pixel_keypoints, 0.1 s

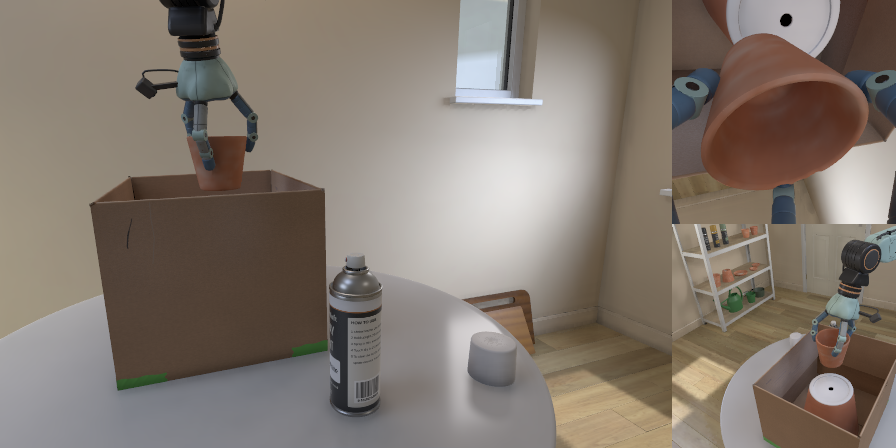R -201 -129 698, 3 85 52, 6 -52 85, 87, tips 0 -55 147, 44 25 147, -42 24 147. Camera 337, 0 -98 -21

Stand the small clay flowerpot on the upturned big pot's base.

R350303534356421542374391521t500514499i483489498m517491497
